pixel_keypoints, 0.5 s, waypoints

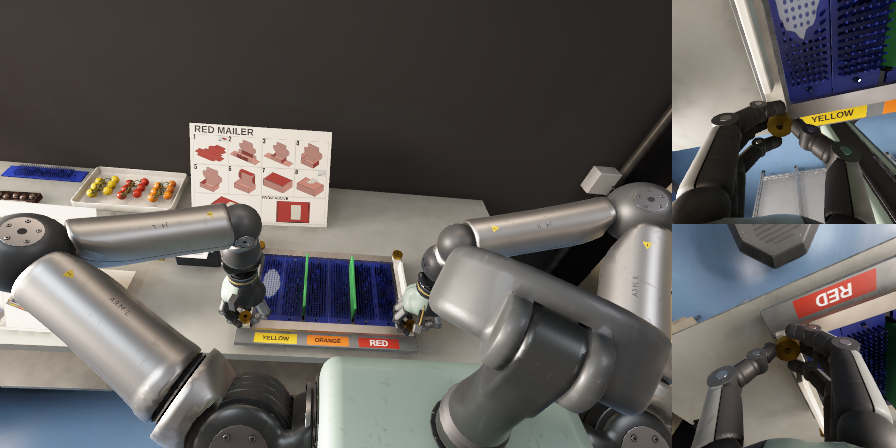R 185 243 887, -10 71 70, -95 -27 14, 22, tips 0 -16 143, 23 11 143, 0 23 147, -23 11 143. L -206 215 855, -11 72 68, 95 28 -13, 22, tips 0 16 143, 23 -8 143, 0 -23 147, -23 -8 142. Base. Camera 806, 11 -72 -68

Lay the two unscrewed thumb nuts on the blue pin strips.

R589603501579642511571651489t500519491i500493498m500480493r500494499 L408586501416629512406638490t500483493i500503499m500523491r500502500 B500500500
